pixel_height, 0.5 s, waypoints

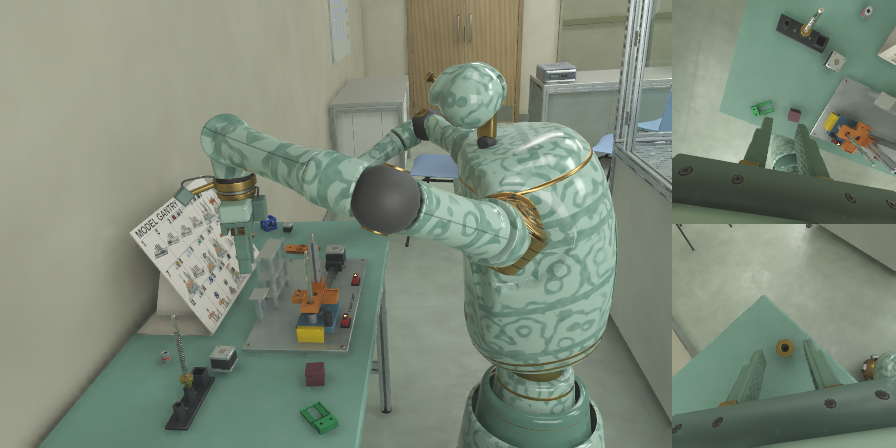R 71 662 1661, 39 81 44, 75 0 -66, 46. L -185 406 865, -1 100 0, -3 0 100, 28. Base. Camera 704, -3 37 93, 100 8 0

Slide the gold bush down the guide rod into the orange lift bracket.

R376222024 L246260299 B500500500
